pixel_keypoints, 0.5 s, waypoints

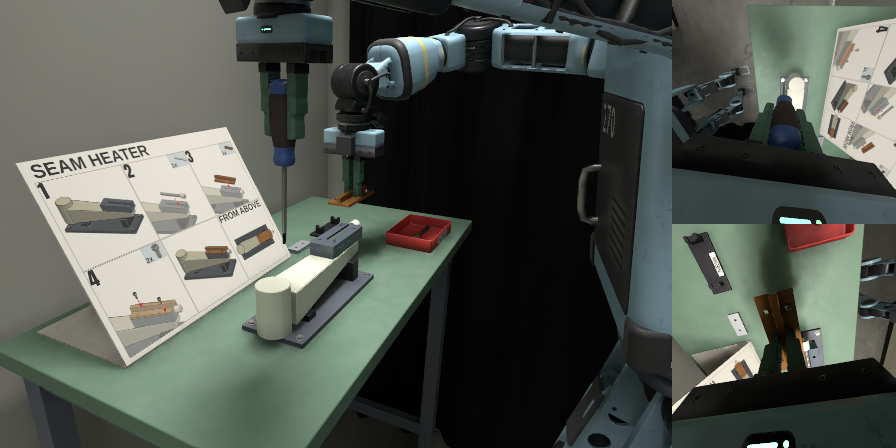R 34 -70 928, 0 95 32, 88 15 -44, 9. L -62 -116 548, -2 94 33, -76 -23 60, 29. Base. Camera 1239, 1 -94 -33

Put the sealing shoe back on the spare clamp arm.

R504371380498470384508472387 L446192499442352484453356516 B500500500
